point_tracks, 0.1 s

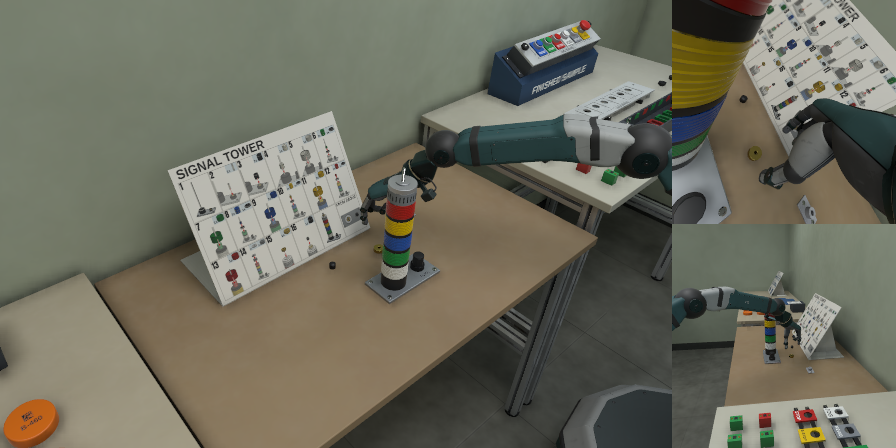R 107 -2 1240, -1 80 60, -94 -20 26, 46, tips 15 5 124, 15 88 126, 6 43 74. Base. Camera 827, 1 -80 -61
0: (384.8, 177.8, 1.168)
1: (395.6, 225.1, 1.232)
2: (367.8, 219.3, 1.249)
3: (0.015, 0.005, 0.124)
4: (0.015, 0.088, 0.126)
5: (0.006, 0.043, 0.074)
base: (0.000, 0.000, 0.000)

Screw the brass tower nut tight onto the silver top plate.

0: (384.3, 181.7, 1.173)
1: (393.5, 228.2, 1.238)
2: (368.9, 223.0, 1.253)
3: (0.015, 0.013, 0.124)
4: (0.015, 0.082, 0.126)
5: (0.006, 0.044, 0.074)
